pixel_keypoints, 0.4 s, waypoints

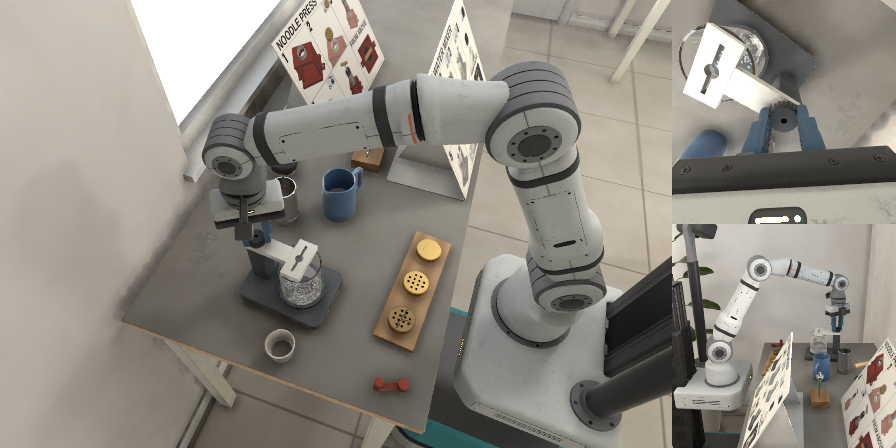R -142 23 768, -1 57 82, -97 18 -14, 27. Base. Camera 794, 1 -57 -82

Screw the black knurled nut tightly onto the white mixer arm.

R409456500431516498409520501 B500500500
